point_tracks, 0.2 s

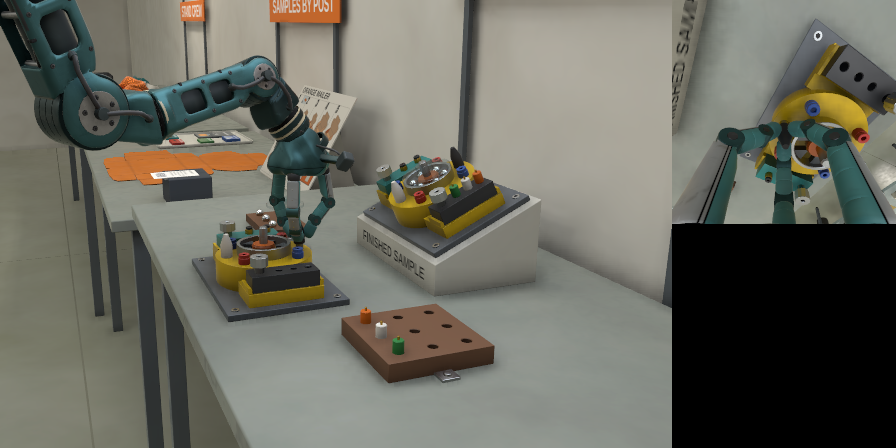R -57 9 1160, 0 96 27, -93 10 -35, 12, tips 0 -12 152, 12 7 152, -13 8 152. Base. Camera 400, 0 -96 -27
0: (297.9, 153.3, 1.128)
1: (308.3, 227.7, 1.166)
2: (289.3, 229.7, 1.155)
3: (0.000, -0.012, 0.152)
4: (0.012, 0.007, 0.152)
5: (-0.013, 0.008, 0.152)
base: (0.000, 0.000, 0.000)

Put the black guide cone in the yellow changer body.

0: (298.0, 155.9, 1.129)
1: (304.9, 230.6, 1.165)
2: (292.9, 231.8, 1.158)
3: (0.000, 0.003, 0.143)
4: (-0.009, -0.004, 0.139)
5: (0.007, -0.004, 0.139)
